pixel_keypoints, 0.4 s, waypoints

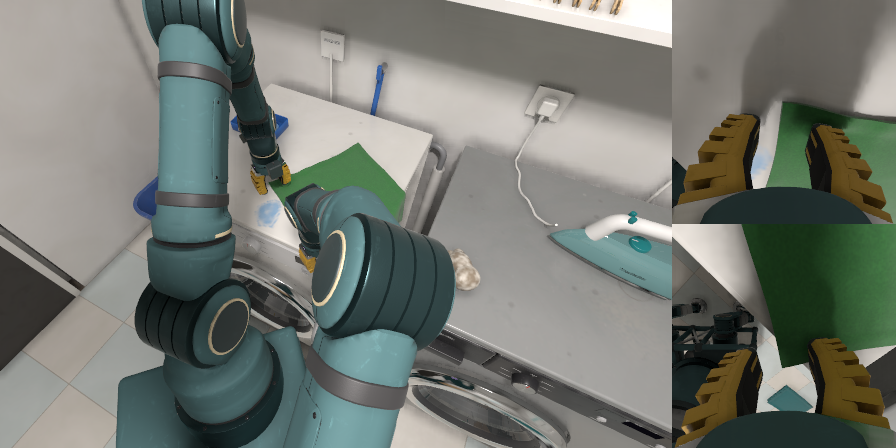R -27 73 763, 11 52 85, 84 -50 20, 41. L -166 -108 888, 2 57 82, 84 -45 29, 41. Camera 687, 1 -58 -81

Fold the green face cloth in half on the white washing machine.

R479515523477562521497543519 L430395518447438515429451518
